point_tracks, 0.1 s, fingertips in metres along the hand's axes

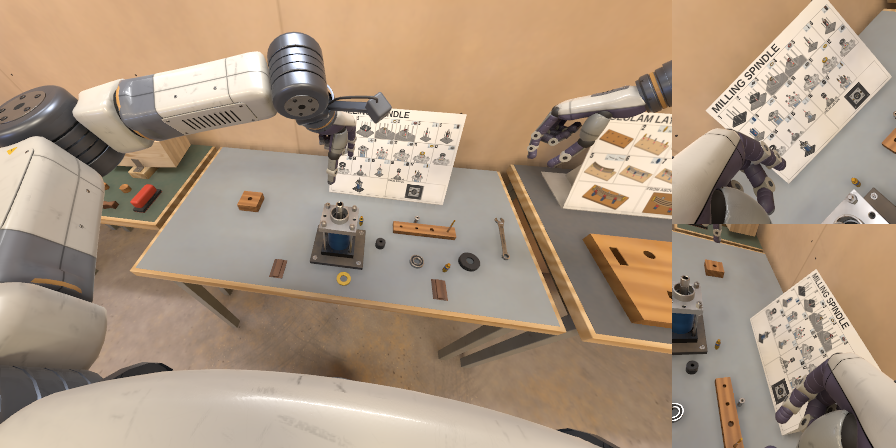R 412 -134 474, -13 70 71, -68 -58 45, 11, tips 15 29 124, 16 65 125, 7 44 75, -10 40 66, -21 39 60. L 10 -128 504, 1 63 78, -39 72 -57, 62, tips 15 2 125, 19 -97 127, 5 -53 103, -10 -40 66, -21 -39 60. Camera 651, 0 -61 -79
0: (598.1, 89.3, 0.389)
1: (551.7, 159.0, 0.467)
2: (535.1, 151.9, 0.480)
3 thumb: (0.015, 0.029, 0.124)
4 index: (0.016, 0.065, 0.125)
5 middle: (0.007, 0.044, 0.075)
6 ring: (-0.010, 0.040, 0.066)
7 little: (-0.021, 0.039, 0.060)
10: (339.9, 104.8, 0.410)
11: (332.2, 174.1, 0.481)
12: (346.7, 151.7, 0.527)
13 thumb: (0.015, 0.002, 0.125)
14 index: (0.019, -0.097, 0.127)
15 middle: (0.005, -0.053, 0.103)
16 ring: (-0.010, -0.040, 0.066)
17 little: (-0.021, -0.039, 0.060)

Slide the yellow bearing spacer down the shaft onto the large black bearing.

0: (598.3, 89.2, 0.389)
1: (551.8, 159.0, 0.466)
2: (535.1, 151.9, 0.480)
4 index: (0.015, 0.065, 0.125)
7 little: (-0.021, 0.040, 0.060)
10: (339.9, 104.7, 0.410)
11: (331.2, 175.5, 0.478)
12: (347.5, 150.4, 0.530)
13 thumb: (0.015, 0.012, 0.123)
14 index: (0.017, -0.106, 0.124)
15 middle: (0.006, -0.044, 0.076)
16 ring: (-0.010, -0.041, 0.065)
